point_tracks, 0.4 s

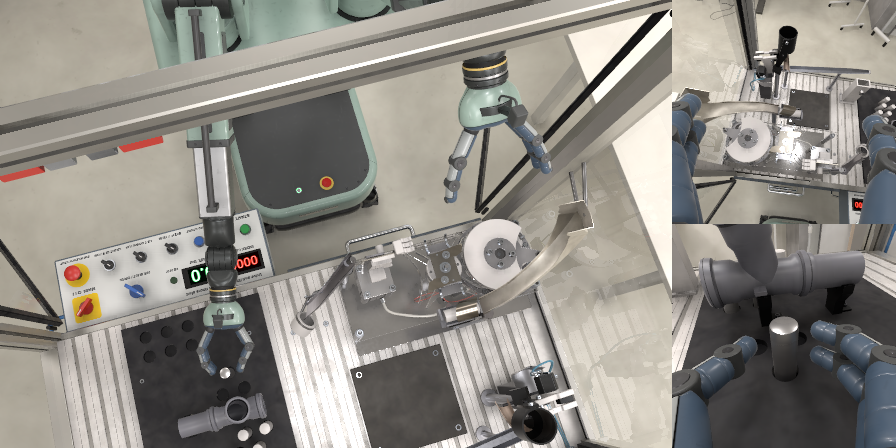R -246 318 1400, 3 100 5, -100 4 -5, 44, tips 0 -31 146, 12 30 147, -12 30 147. L 238 -69 923, 22 85 48, -94 32 -14, 126, tips 0 75 145, 12 -74 147, -12 -74 147. Camera 2298, 2 -24 -97
0: (222.8, 312.0, 1.393)
1: (239.4, 364.3, 1.402)
2: (210.8, 365.7, 1.398)
3: (0.000, -0.031, 0.146)
4: (0.012, 0.030, 0.147)
5: (-0.012, 0.030, 0.147)
10: (487.5, 99.5, 0.866)
11: (450.9, 191.8, 0.913)
12: (539.9, 161.1, 0.933)
13: (0.000, 0.075, 0.145)
14: (0.012, -0.074, 0.147)
15: (-0.012, -0.074, 0.147)

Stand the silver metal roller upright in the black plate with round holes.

0: (220.4, 292.2, 1.368)
1: (237.2, 345.7, 1.376)
2: (208.1, 347.0, 1.373)
3: (0.000, -0.032, 0.146)
10: (487.7, 99.4, 0.866)
11: (451.0, 191.6, 0.913)
12: (540.0, 161.0, 0.934)
